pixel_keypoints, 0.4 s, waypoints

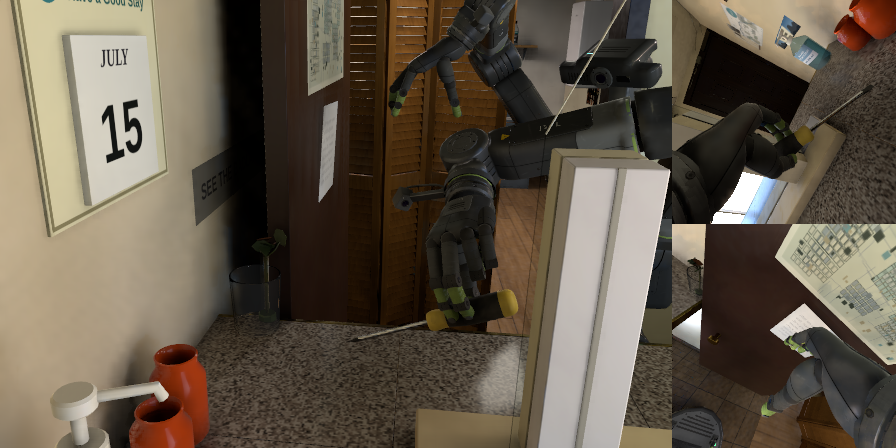R 172 -217 1107, 0 95 31, -99 -5 13, 96, tips 15 -12 123, 21 106 124, 4 106 125, -13 107 122, -28 104 102. L 149 97 669, 17 96 -21, 53 9 84, 25, tips 16 -24 124, 25 -64 126, 7 -64 125, -10 -42 56, -22 -42 51. Camera 1522, 0 -95 -31

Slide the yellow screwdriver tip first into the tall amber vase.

R592232500619330500558329500 L547438511566577446546568476t505466487i497518494m499516493r500500500l501501501
